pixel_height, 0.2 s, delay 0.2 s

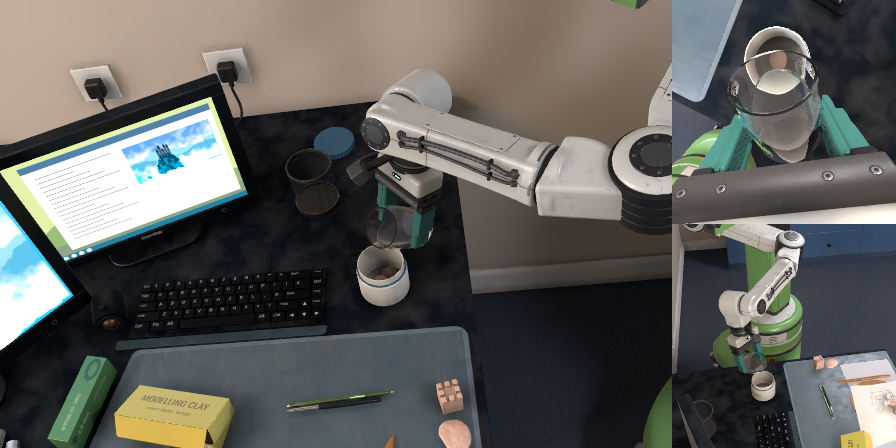R -36 879 735, -19 97 -14, -62 0 79, 68. Camera 993, -12 75 64, 99 16 0

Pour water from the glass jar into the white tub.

R402223114500500500490
